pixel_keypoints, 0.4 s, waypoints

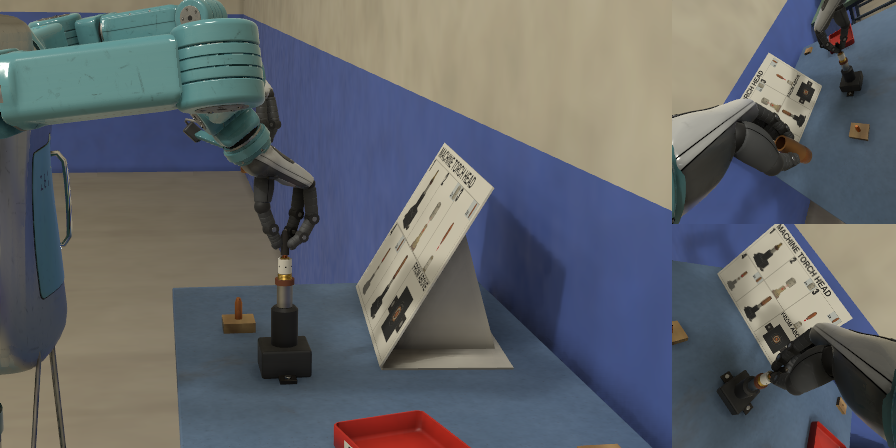R -71 20 1543, -1 98 21, 89 -8 45, 2, tips 16 37 124, 23 53 125, 5 55 125. L -143 -137 1845, -1 98 22, -87 -12 48, 18, tips 15 -30 124, 24 -63 125, 7 -63 124. Base. Camera 545, 2 -98 -22

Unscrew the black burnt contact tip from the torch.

R449393500446522498451519502t500512496i499494498m500495498 L413264499407373497419375501t502474490i498514495m499513493 B500501500
